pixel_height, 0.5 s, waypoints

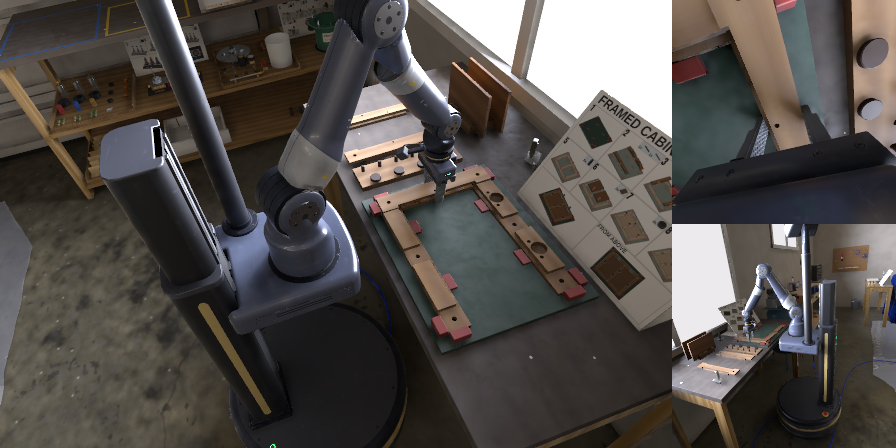R 171 815 836, -1 100 4, -31 -4 95, 50. Base. Camera 846, -8 74 67, 99 10 0

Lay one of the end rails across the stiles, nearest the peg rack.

R433190027495500498490 B500500500
